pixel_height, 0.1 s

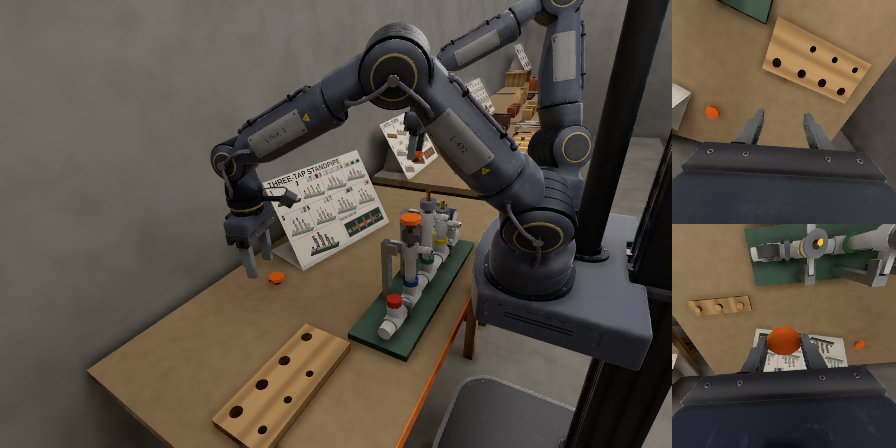R 204 303 1018, -14 99 9, -56 0 -83, 46. L -192 387 617, 0 100 1, -28 0 -96, 56. Base. Camera 628, -4 45 89, 100 9 0

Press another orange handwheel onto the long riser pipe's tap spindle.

R417151344500499501490 L259262242 B500500500
